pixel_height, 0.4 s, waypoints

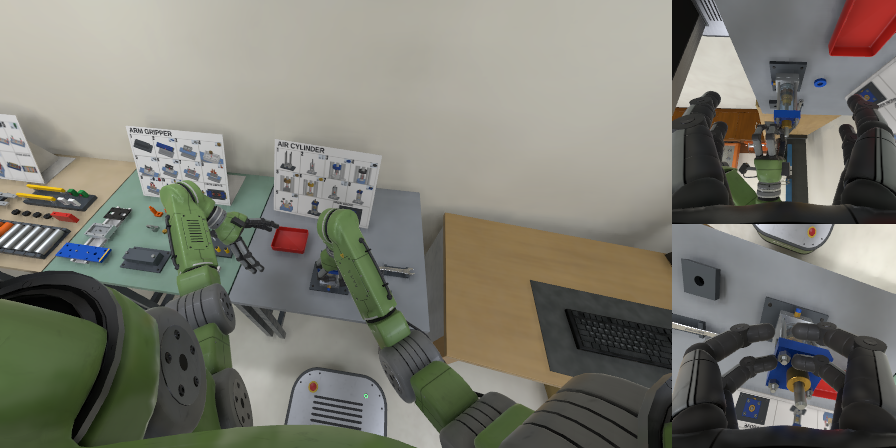R 5 696 315, 0 100 0, -99 0 -17, 15, tips 19 -15 130, 18 15 130, -18 15 131, -18 -15 130. L -216 643 379, 64 76 -10, 15 0 99, 126, tips 18 74 147, 18 -74 147, -18 -74 147, -18 74 147. Base. Camera 844, 0 81 59, 100 0 0

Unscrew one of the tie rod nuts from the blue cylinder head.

R335273149500535500499t500500500i500500500m500500500r500499501 L264246201500500500500 B500500500
